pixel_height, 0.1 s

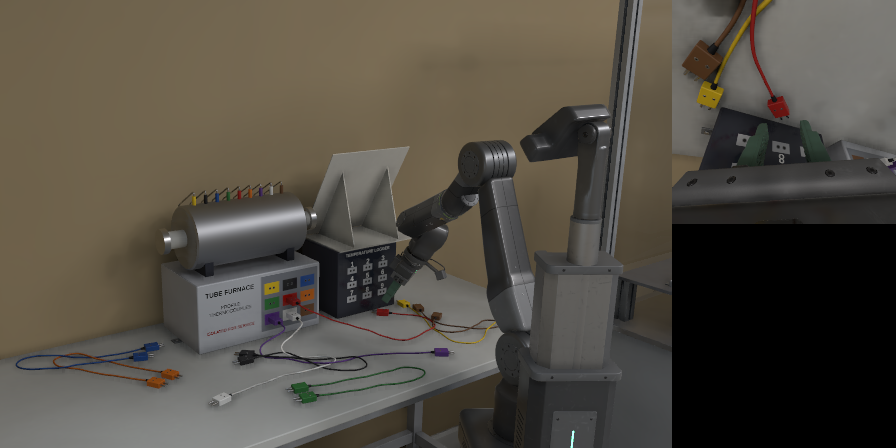R 159 717 1950, -47 86 18, -36 0 -93, 39. Base. Camera 781, 0 25 97, 100 -1 0

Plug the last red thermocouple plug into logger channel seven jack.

R388294063500499500500 B500500500
